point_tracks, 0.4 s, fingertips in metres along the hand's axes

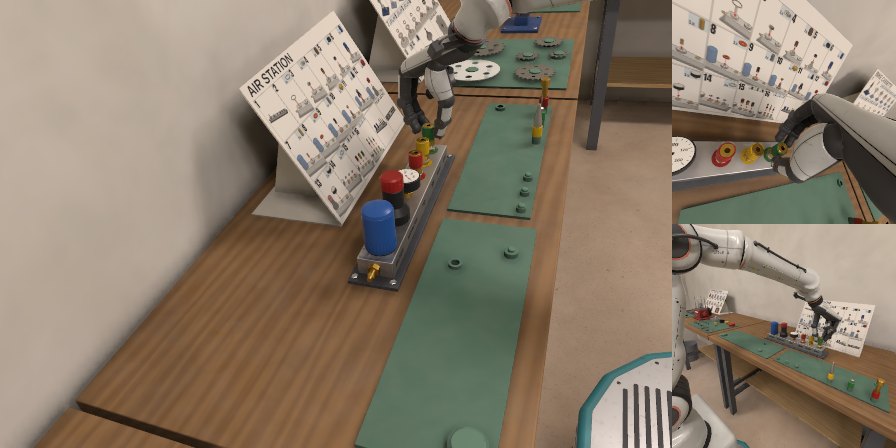R 182 -193 1097, 14 80 58, -60 -39 69, 27, tips 21 41 176, 33 89 177, 9 89 177, -14 60 81, -31 59 73. Base. Camera 598, -13 -80 -58
0: (424.5, 65.7, 1.028)
1: (436.3, 127.9, 1.081)
2: (419.1, 121.3, 1.114)
3 thumb: (0.021, 0.041, 0.176)
4 index: (0.033, 0.089, 0.177)
5 middle: (0.009, 0.089, 0.177)
6 ring: (-0.014, 0.060, 0.081)
7 little: (-0.031, 0.059, 0.073)
base: (0.000, 0.000, 0.000)

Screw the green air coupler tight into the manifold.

0: (425.8, 64.6, 1.027)
1: (439.6, 125.0, 1.086)
2: (416.4, 122.5, 1.108)
4 index: (0.033, 0.091, 0.178)
5 middle: (0.009, 0.091, 0.177)
6 ring: (-0.014, 0.058, 0.088)
7 little: (-0.030, 0.056, 0.083)
